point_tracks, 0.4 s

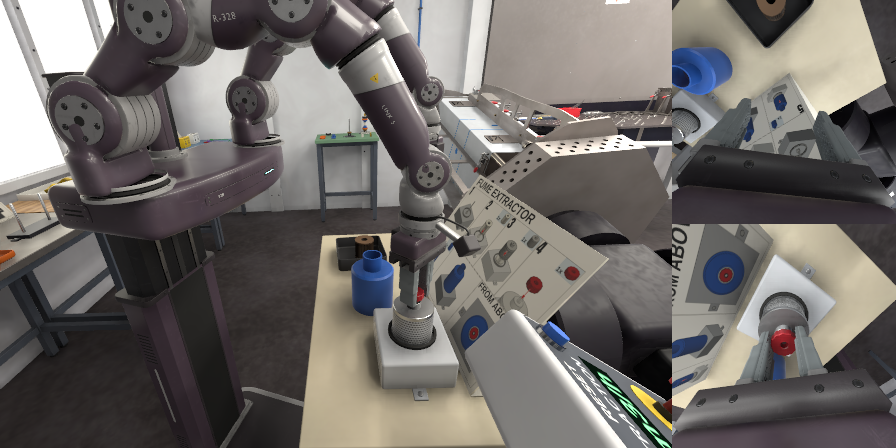R 139 121 562, 4 91 41, -72 31 -62, 30. L 216 -94 809, 4 91 41, 74 -30 61, 82. Base. Camera 1348, -4 -91 -41
0: (418.8, 230.3, 0.513)
1: (421.9, 285.5, 0.578)
2: (405.6, 298.0, 0.547)
10: (423.3, 137.8, 0.761)
11: (431.0, 181.6, 0.840)
12: (407.9, 190.9, 0.778)
base: (0.000, 0.000, 0.000)

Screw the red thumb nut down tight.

0: (418.9, 230.3, 0.513)
1: (419.6, 291.8, 0.561)
2: (408.0, 291.2, 0.564)
10: (423.3, 137.8, 0.761)
11: (431.0, 181.6, 0.841)
12: (407.9, 190.9, 0.779)
